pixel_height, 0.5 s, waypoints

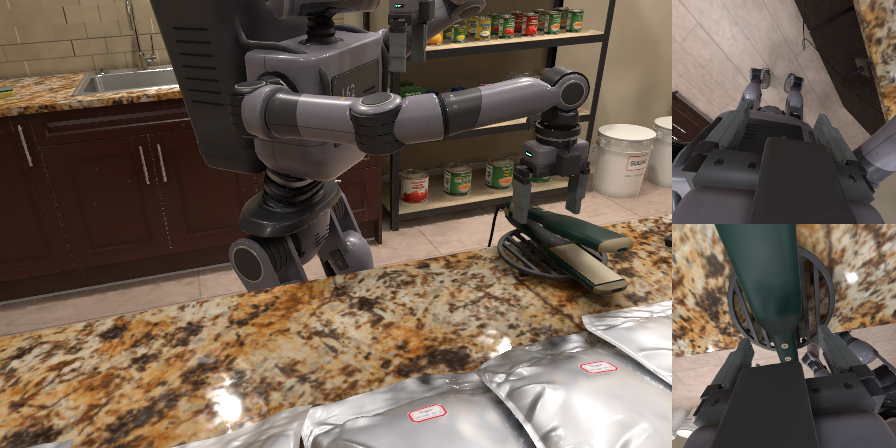R 347 423 857, 1 100 -1, -96 0 -27, 94. L 137 213 1128, 0 100 0, -49 0 -87, 94. Camera 506, -2 45 89, 100 4 0

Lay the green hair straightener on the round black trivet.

R537165160500500501500 L408060293
